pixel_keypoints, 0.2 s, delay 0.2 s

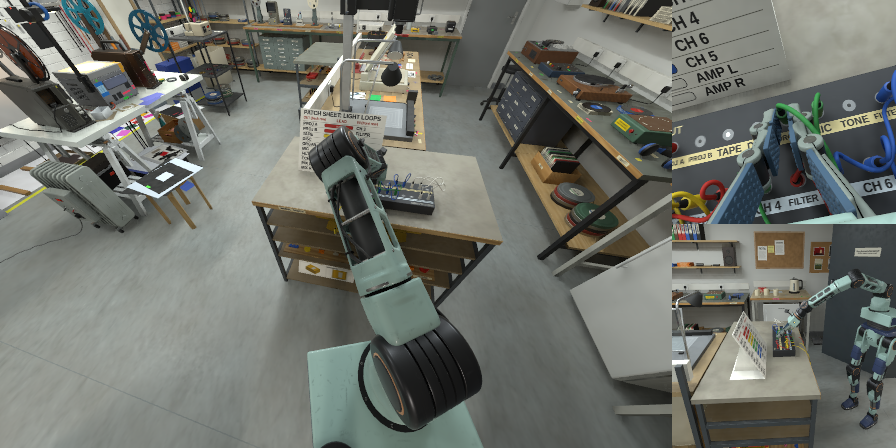R 172 -209 1033, 14 -2 99, 98 15 -14, 10. Base. Camera 1594, 0 -65 -76

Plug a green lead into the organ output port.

R536428515534435512537436514 B500500500
